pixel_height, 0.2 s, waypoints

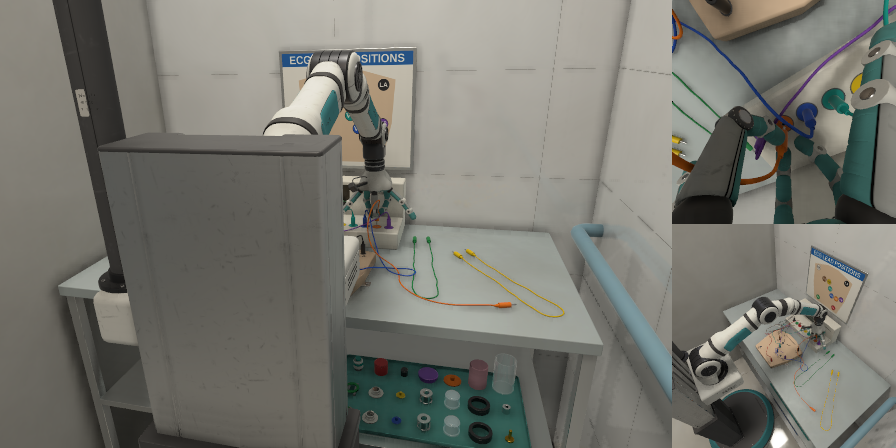R 110 482 1342, 3 100 0, 15 0 99, 15, tips 0 -12 131, 115 -37 127, 12 18 142, -8 11 130, -110 -36 130. Base. Camera 570, -1 35 94, 100 3 0

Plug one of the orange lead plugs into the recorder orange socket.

R376218080500500499485t500507495i500499498m500500500r505490492l498500499 B500500500
